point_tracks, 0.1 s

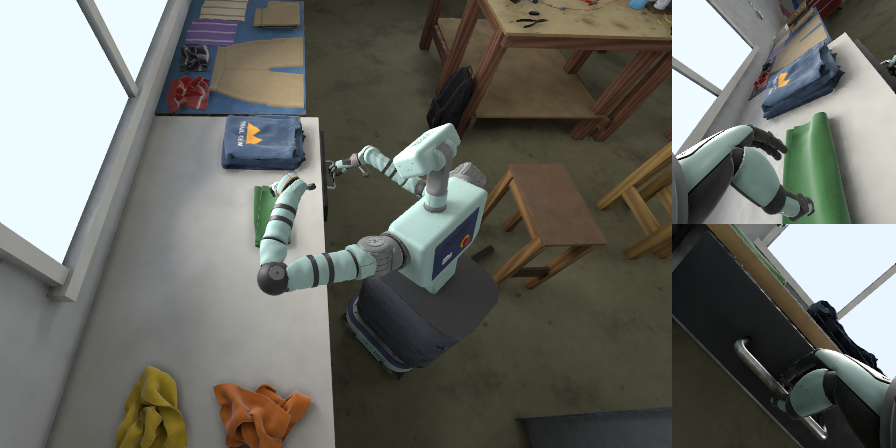R -9 -231 1599, -46 49 74, -89 -20 -42, 1, tips 13 35 103, 18 48 105, 5 49 104. L -195 -87 1215, -5 53 84, 64 67 -38, 60, tips 13 -3 104, 18 -75 106, 3 -76 105. Base. Camera 1932, 6 -53 -85
0: (345.2, 158.2, 1.510)
1: (335.0, 174.8, 1.603)
2: (331.1, 173.6, 1.595)
3: (0.013, 0.035, 0.103)
4: (0.018, 0.048, 0.105)
5: (0.005, 0.049, 0.104)
10: (277.8, 177.3, 1.114)
11: (287.3, 206.1, 1.200)
12: (274.5, 191.9, 1.230)
13: (0.013, -0.003, 0.104)
14: (0.018, -0.075, 0.106)
15: (0.003, -0.076, 0.105)
base: (0.000, 0.000, 0.000)

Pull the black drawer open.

0: (348.9, 157.5, 1.507)
1: (338.4, 174.1, 1.600)
2: (334.6, 173.0, 1.591)
3: (0.018, 0.063, 0.086)
4: (0.017, 0.027, 0.094)
5: (0.004, 0.039, 0.099)
10: (278.0, 177.5, 1.113)
11: (287.4, 206.2, 1.199)
12: (274.6, 192.0, 1.230)
14: (0.018, -0.075, 0.105)
